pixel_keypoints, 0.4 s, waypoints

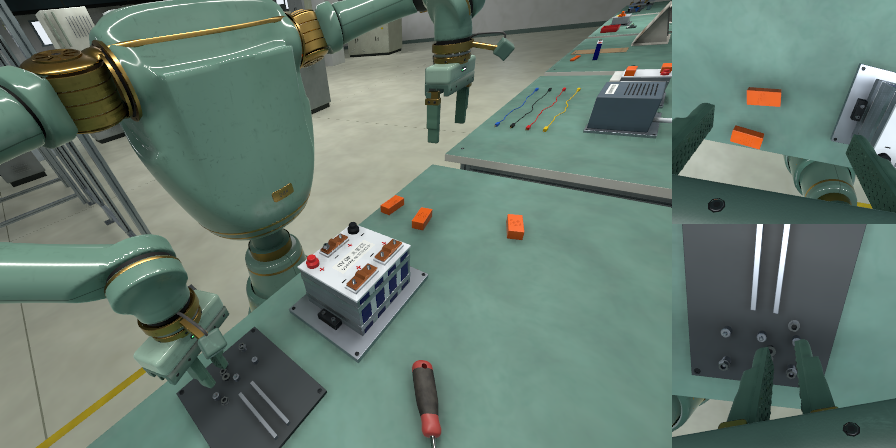R -190 226 462, 15 81 57, -35 58 -74, 20. L 230 -201 616, 15 81 56, -66 51 -55, 110. Base. Camera 504, -15 -81 -57

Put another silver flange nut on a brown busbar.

R350689555389735545374772547 L614256500 B500500500
